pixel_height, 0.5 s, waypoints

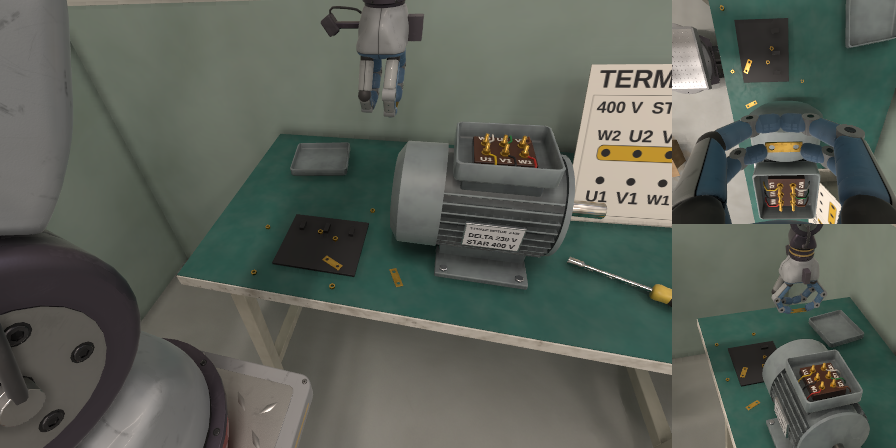R 56 258 547, -1 100 0, 25 0 97, 0, tips 18 -9 130, 18 3 130, -18 25 130, -18 -26 130. Base. Camera 535, -5 68 73, 100 7 0

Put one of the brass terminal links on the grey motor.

R447122257500500499501t500502499i500497498m500496498r500504498 B500500500
